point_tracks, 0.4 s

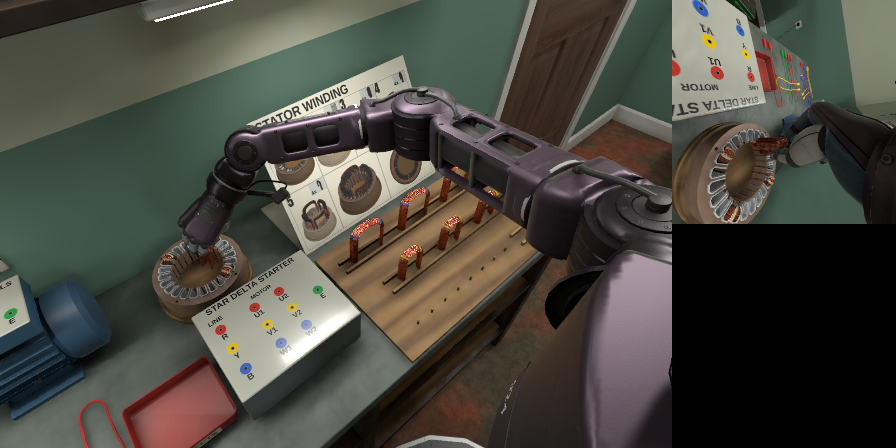R -227 42 673, -36 48 80, -42 68 -60, 0, tips 13 30 105, 14 47 106, 5 37 57, -9 35 51, -18 34 46. Base. Camera 674, -4 -67 -74
0: (212.3, 212.7, 0.577)
1: (208.6, 243.0, 0.679)
2: (201.5, 251.3, 0.667)
3: (0.013, 0.030, 0.105)
4: (0.014, 0.047, 0.106)
5: (0.005, 0.037, 0.057)
6: (-0.009, 0.035, 0.051)
7: (-0.018, 0.034, 0.046)
base: (0.000, 0.000, 0.000)

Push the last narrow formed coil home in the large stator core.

0: (174.9, 233.2, 0.575)
1: (176.5, 262.3, 0.676)
2: (169.3, 271.2, 0.663)
3: (0.013, 0.037, 0.103)
4: (0.014, 0.041, 0.104)
base: (0.000, 0.000, -0.001)
